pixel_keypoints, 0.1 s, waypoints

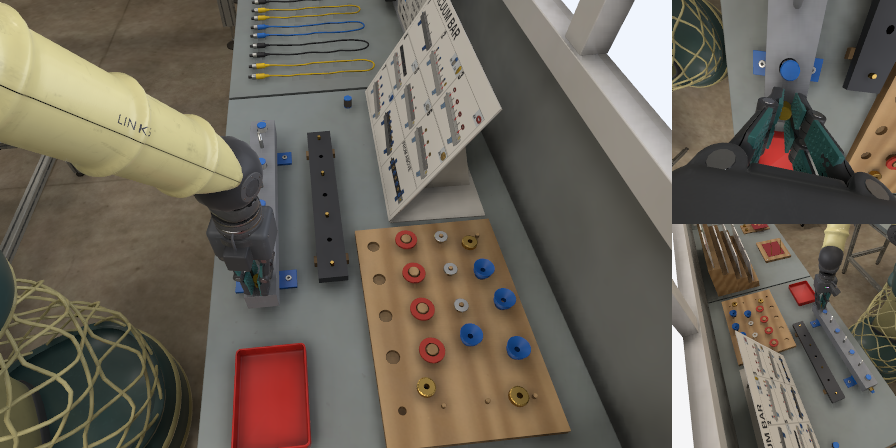R -123 83 683, 2 61 79, 100 5 -7, 13. Camera 668, -3 -60 -80

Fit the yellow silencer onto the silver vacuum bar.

R407508499406573501437576499
